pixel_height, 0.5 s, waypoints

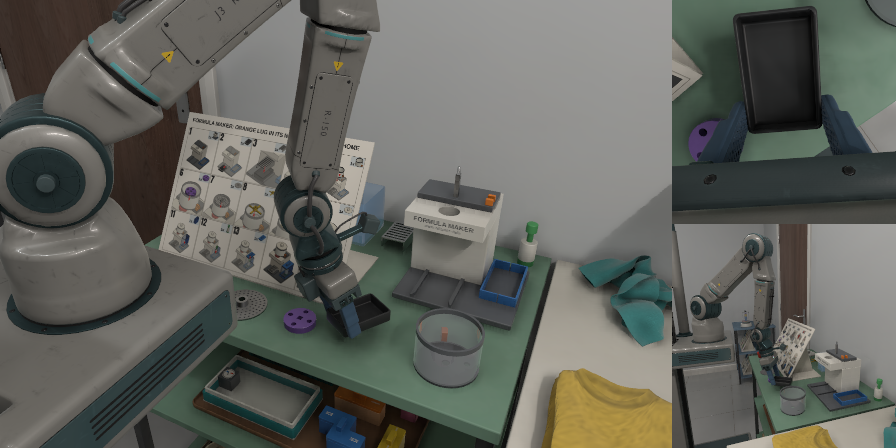R 8 531 677, 24 96 14, 50 0 -86, 59. Base. Camera 582, 0 47 88, 100 0 0

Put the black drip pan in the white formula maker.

R421301046500436500494 B500500500
